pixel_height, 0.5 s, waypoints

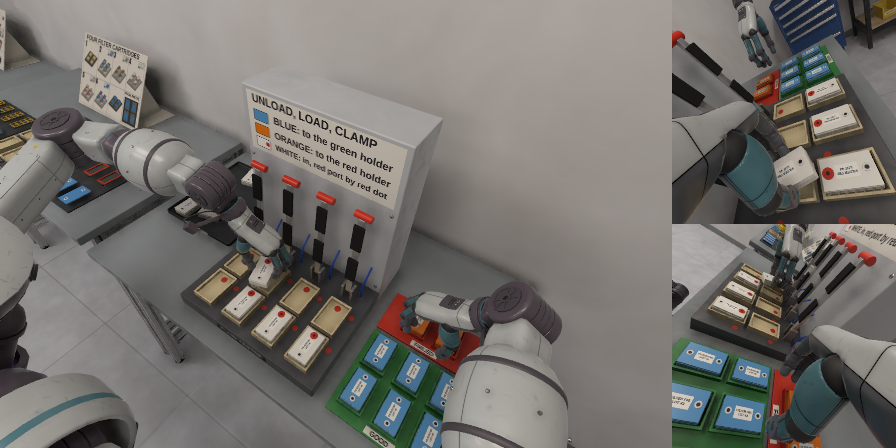R 234 700 363, 0 100 0, -66 0 75, 63, tips 21 16 153, 30 99 155, 5 100 155. L -144 717 552, -1 100 1, -96 -1 27, 45, tips 21 -24 153, 30 -89 155, 5 -90 154. Base. Camera 795, 4 70 71, 100 -6 0

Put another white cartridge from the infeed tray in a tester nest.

R424337095500500500499t500499500i500500500m500500500 L298283065499534499485t501482497i500512498m500506499 B500500500
